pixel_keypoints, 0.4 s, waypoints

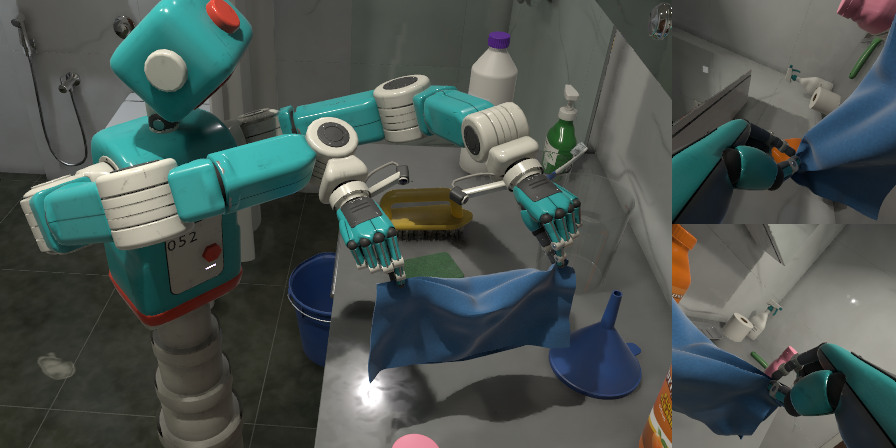R 62 57 683, 34 93 15, 17 10 -98, 0, tips 10 27 80, 12 36 82, 4 30 42, -7 28 37, -14 28 33. L 236 37 711, 33 93 15, -18 -9 98, 0, tips 10 -27 81, 11 -37 82, 4 -30 41, -7 -28 37, -14 -28 34. Camera 654, 1 -82 -58

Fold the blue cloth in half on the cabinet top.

R523351455560522457566525456t502509497i501489495m500500500r500499501l500500500 L692333461720498463730501462t501490496i502510496m500500500r500501500l500501501
